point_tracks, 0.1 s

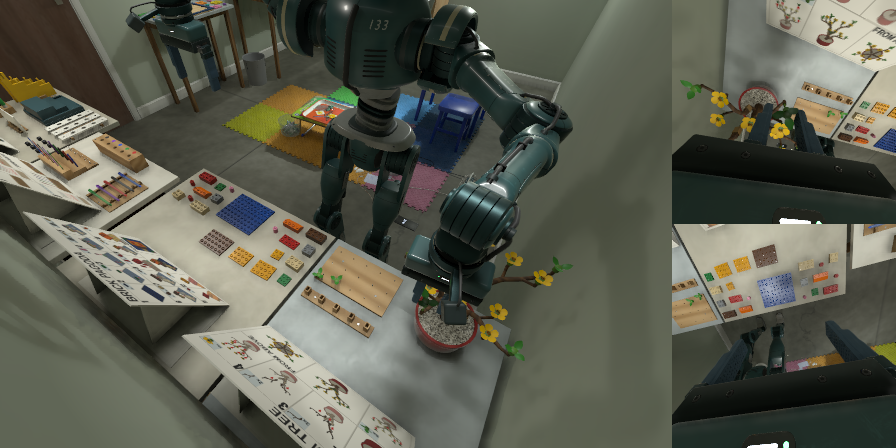R -333 -352 728, -1 65 76, -83 -42 36, 110. L 155 126 497, -1 65 76, -88 -36 30, 31. Base. Camera 779, 1 -65 -76
0: (177.6, 19.8, 0.637)
1: (215.5, 84.5, 0.704)
2: (179.6, 71.0, 0.751)
10: (450.6, 258.6, 0.406)
11: (413.9, 292.6, 0.505)
12: (444.1, 306.2, 0.489)
base: (0.000, 0.000, 0.000)

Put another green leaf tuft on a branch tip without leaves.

0: (177.6, 19.8, 0.637)
1: (215.5, 84.6, 0.704)
2: (179.6, 71.0, 0.751)
10: (450.2, 259.4, 0.407)
11: (415.0, 293.9, 0.505)
12: (442.8, 306.4, 0.491)
